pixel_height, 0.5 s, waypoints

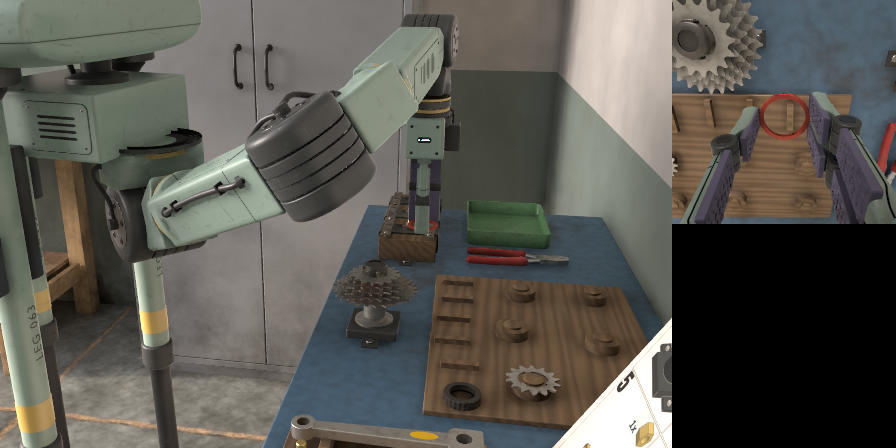R 126 321 934, 1 100 0, 17 -1 98, 40. Base. Camera 459, 0 34 94, 100 0 0

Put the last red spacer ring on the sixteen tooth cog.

R387227138500500501494 B500500500
